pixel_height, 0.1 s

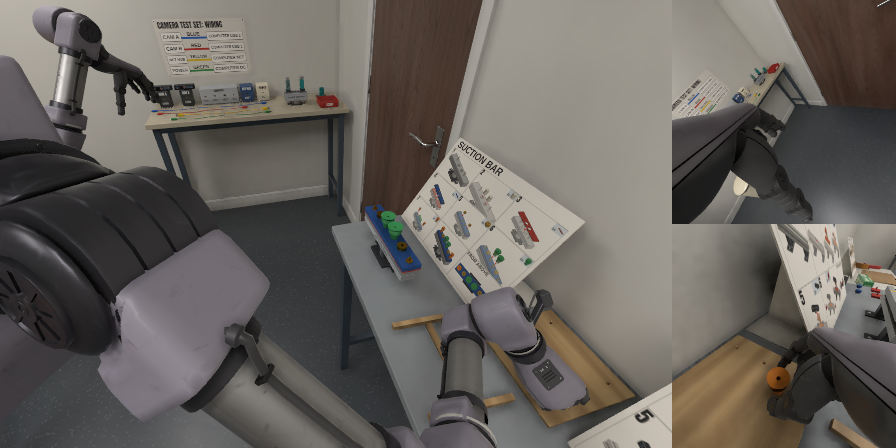R 413 591 274, 41 87 29, 47 7 -88, 26, tips 15 18 124, 23 74 125, 5 44 74, -11 40 66, -27 38 60. L -555 277 895, 0 100 0, -35 0 -94, 96, tips 15 12 123, 26 -105 124, 5 -106 125, -16 -106 122, -40 -102 103. Base. Camera 623, 0 62 79, 100 -1 0

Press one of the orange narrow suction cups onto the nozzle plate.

R552381032500500500493t500506500i499495500m500500500r500500499l500500500 L138104346 B500500500
